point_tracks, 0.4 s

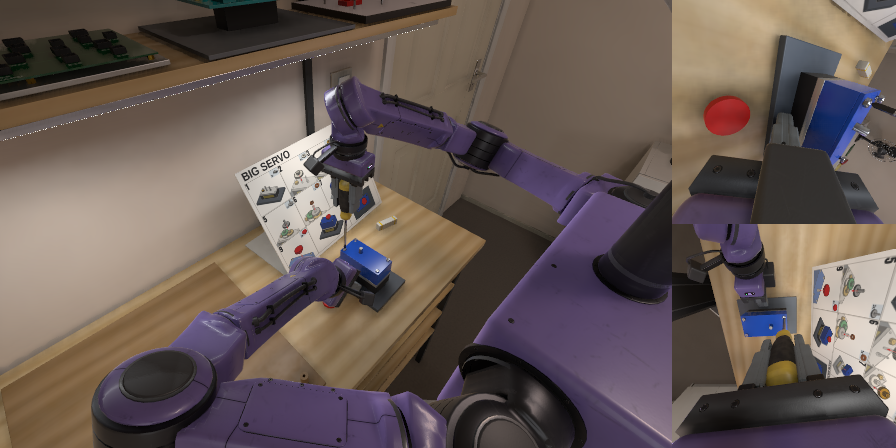R 22 -46 669, -1 73 68, -83 -39 41, 30. L 44 152 768, 42 24 87, 52 -85 -1, 0. Base. Camera 1523, 1 -73 -68
0: (347.1, 151.9, 0.587)
1: (355.2, 205.7, 0.659)
2: (335.8, 197.3, 0.679)
10: (332.2, 280.8, 0.663)
11: (355.1, 281.4, 0.768)
12: (350.8, 288.3, 0.768)
base: (0.000, 0.000, 0.000)

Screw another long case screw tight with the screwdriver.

0: (346.9, 154.8, 0.593)
1: (346.9, 209.8, 0.660)
2: (343.8, 198.1, 0.689)
10: (332.2, 281.6, 0.666)
11: (355.0, 282.4, 0.771)
12: (350.7, 289.2, 0.771)
